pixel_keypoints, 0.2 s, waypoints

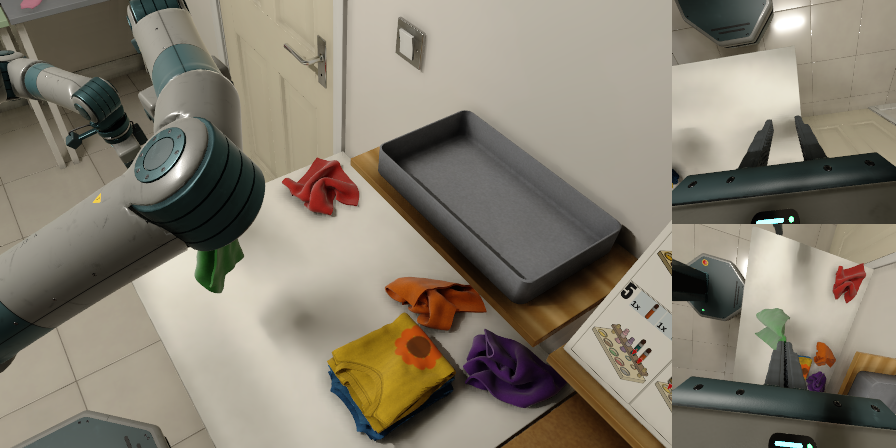R -203 -105 979, 11 62 77, 79 -53 32, 2. L -425 -90 1363, 18 59 79, -54 -61 58, 40. Base. Camera 1115, 0 -69 -73

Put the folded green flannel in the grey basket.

R356321501373409502382401500 L294387501312431500322453499 B500500500
